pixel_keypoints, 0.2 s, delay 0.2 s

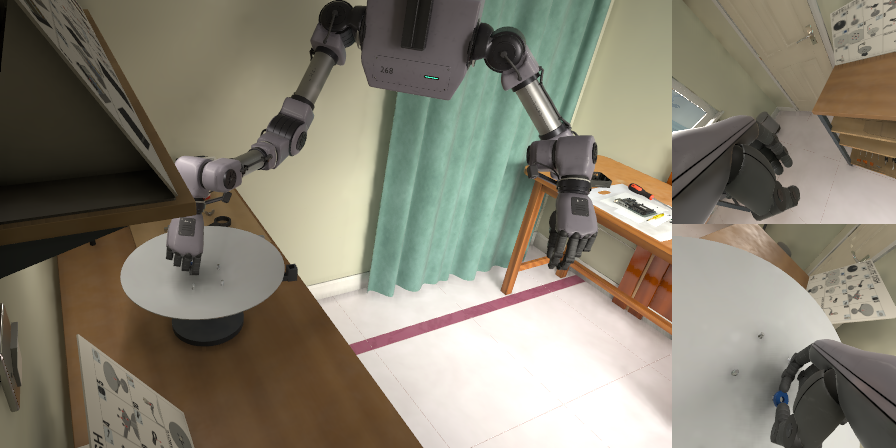R -343 100 1177, -31 70 64, 18 70 -69, 5, tips 15 31 108, 22 58 110, 5 44 68, -12 41 60, -27 39 54. L 454 71 1054, -9 86 50, 12 -49 86, 23, tips 15 -28 124, 22 -66 125, 5 -66 125, -11 -40 66, -27 -38 60. Base. Camera 857, 9 -86 -50

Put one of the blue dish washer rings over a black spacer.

R359513501352562499352570503t501503499i500498499m500500500r500500500l500500500 L733474500t500500500i500500500m500500500r500500500l500500500 B500500500
